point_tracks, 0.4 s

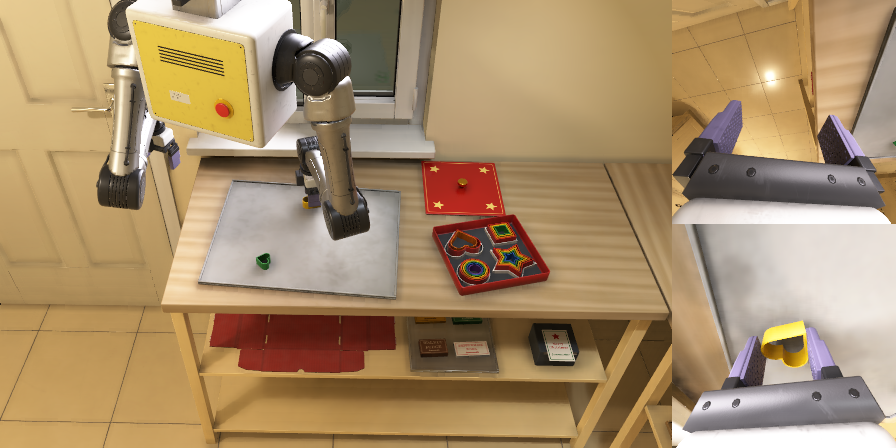R -69 -85 1945, 0 72 69, 19 68 -71, 51. L -515 -192 1899, 0 72 69, 92 28 -29, 94. Base. Camera 1319, 0 -72 -69
0: (310.9, 163.2, 1.862)
1: (310.0, 187.2, 1.970)
2: (314.0, 202.5, 1.920)
10: (150.9, 123.4, 1.816)
11: (175.4, 162.3, 1.882)
12: (142.6, 152.7, 1.915)
base: (0.000, 0.000, 0.000)

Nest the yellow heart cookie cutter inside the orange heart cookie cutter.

0: (316.6, 154.0, 1.829)
1: (314.3, 179.3, 1.936)
2: (320.6, 193.7, 1.889)
10: (150.9, 123.3, 1.816)
11: (175.4, 162.2, 1.882)
12: (142.6, 152.6, 1.915)
